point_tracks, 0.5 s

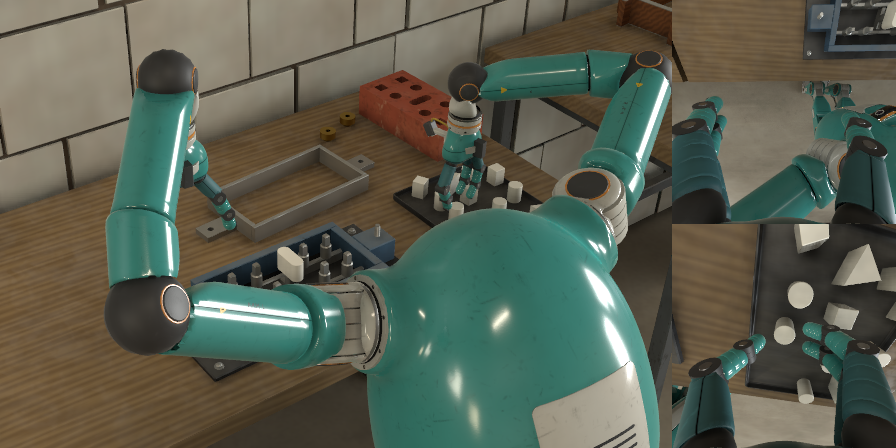R 223 -52 2071, -2 82 58, 62 -44 65, 41, tips 0 -30 145, 12 29 146, -12 29 146. L -208 17 1484, -2 82 58, 84 -30 45, 126, tips 0 75 145, 12 -74 147, -12 -74 147. Base. Camera 2059, 2 -82 -58
0: (461.5, 139.0, 2.002)
1: (446.6, 201.8, 2.051)
2: (464.7, 187.8, 2.091)
3: (0.000, -0.030, 0.145)
4: (0.012, 0.029, 0.146)
5: (-0.012, 0.029, 0.146)
10: (172.5, 158.8, 1.415)
11: (227.0, 219.2, 1.517)
12: (127.4, 252.9, 1.451)
13: (0.000, 0.075, 0.145)
14: (0.012, -0.074, 0.147)
15: (-0.012, -0.074, 0.147)
base: (0.000, 0.000, 0.000)

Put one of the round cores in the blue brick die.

0: (460.1, 151.3, 2.014)
1: (445.3, 213.5, 2.063)
2: (463.4, 199.4, 2.103)
3: (0.000, -0.029, 0.145)
4: (0.012, 0.028, 0.146)
5: (-0.012, 0.028, 0.146)
10: (172.5, 158.7, 1.415)
11: (227.0, 219.1, 1.517)
12: (127.4, 252.8, 1.451)
